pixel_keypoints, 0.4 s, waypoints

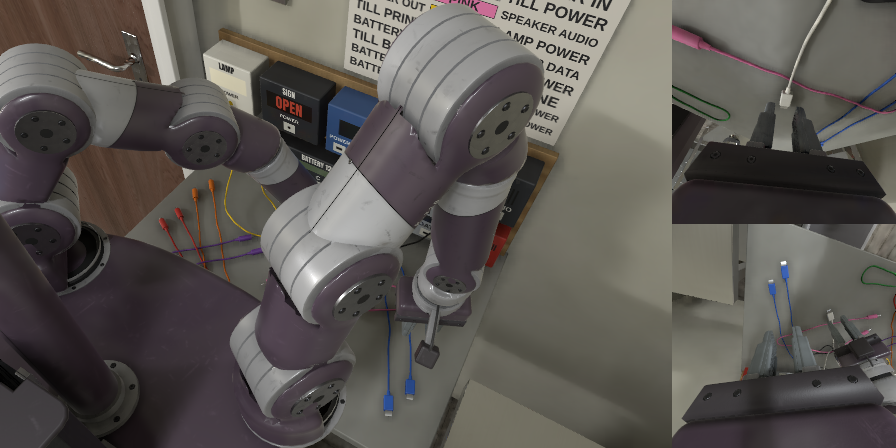R 125 155 773, -5 51 86, -100 -9 -1, 25. L -17 165 956, 7 84 54, 97 -18 15, 27. Base. Camera 896, 6 -63 -78

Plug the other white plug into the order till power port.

L489563534503636527479643525 B500500500
